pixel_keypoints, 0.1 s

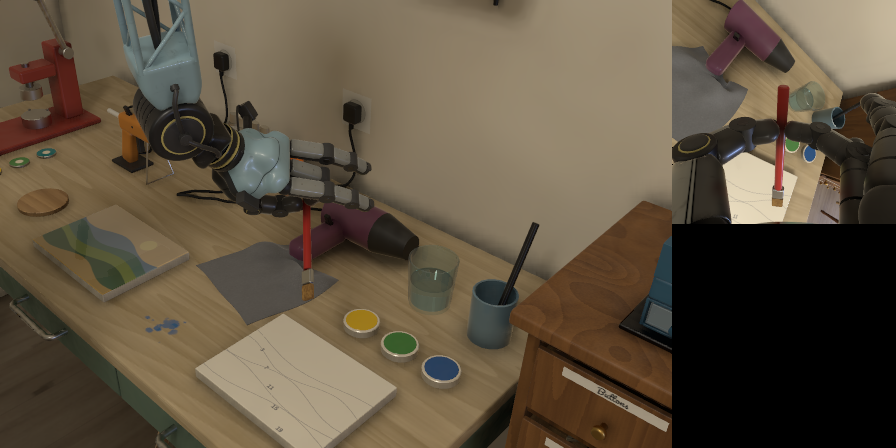R -42 -32 1107, 57 36 74, 82 -28 -49, 4, tips 0 -17 157, 30 94 176, 0 11 160, -30 94 177. Camera 1534, 2 -84 -53

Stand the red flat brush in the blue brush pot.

R450415501505454493514450492t500504498m500493496r500500500
